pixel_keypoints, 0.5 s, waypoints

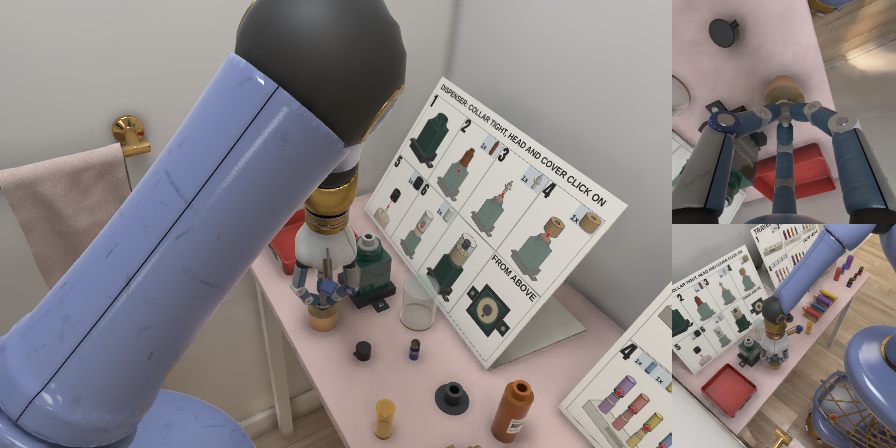R -19 108 772, -4 75 65, -89 -32 32, 11, tips 0 -13 146, 12 8 147, -11 8 145. Base. Camera 641, -1 -77 -64

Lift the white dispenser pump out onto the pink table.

R489528511497617509477604510t500499500i501501500m499501500 B500500500
